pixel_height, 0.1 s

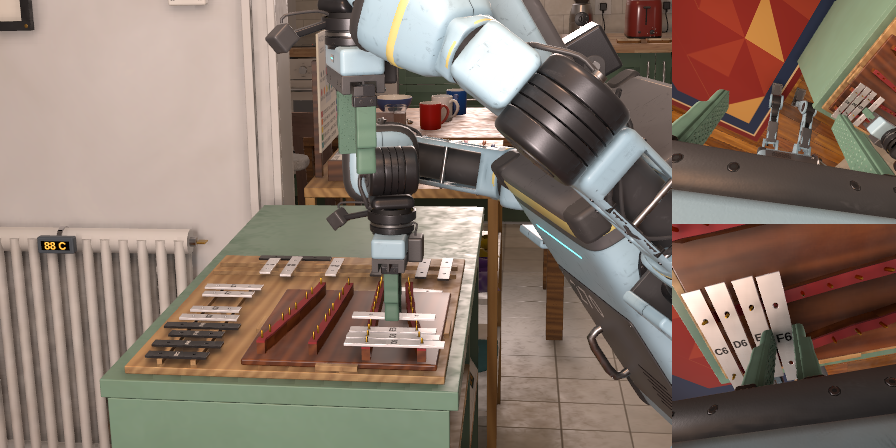R 69 532 1564, 0 100 1, 16 -1 99, 19. L 16 235 1239, 0 100 0, -15 0 99, 110. Base. Camera 600, -1 25 97, 100 3 0

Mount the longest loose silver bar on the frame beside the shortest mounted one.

R392311064500500500481 L356151366 B500500500
